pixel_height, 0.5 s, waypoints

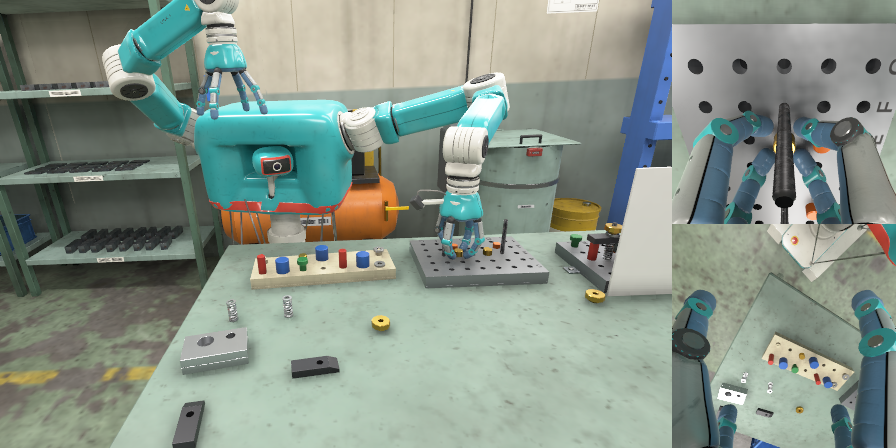R -224 72 876, 0 100 0, 98 0 -22, 126, tips 0 -73 123, 72 0 123, 0 72 123, -72 0 123. L 236 357 745, 0 100 0, -71 0 70, 26, tips 0 20 123, 21 0 123, 0 -19 123, -20 0 123. Base. Camera 395, -1 36 93, 100 4 0

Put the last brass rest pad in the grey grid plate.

R231109322 L457214113500500500499t500500500i498500500m500500500r501500500
